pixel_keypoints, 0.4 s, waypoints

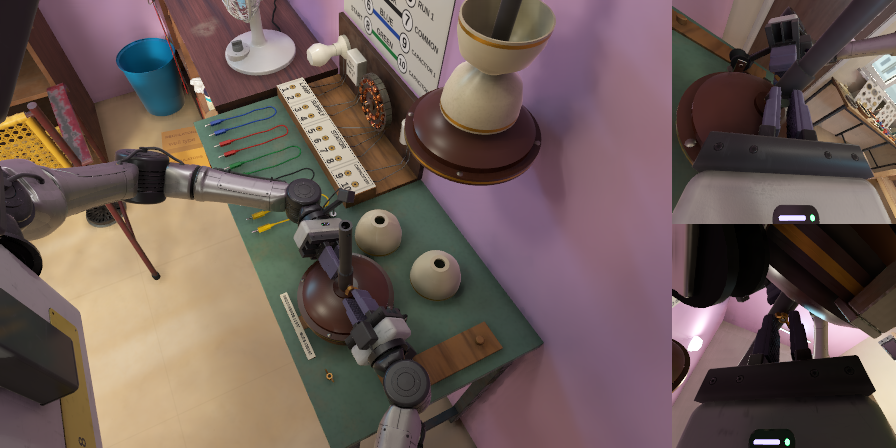R 39 138 821, -43 -69 58, -62 69 37, 16. L 5 83 862, 42 75 -51, -81 7 -58, 12. Base. Camera 866, -2 -56 -83

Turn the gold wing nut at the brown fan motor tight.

R549689508524595508510613505 L477494500498566505507562495 B500500500
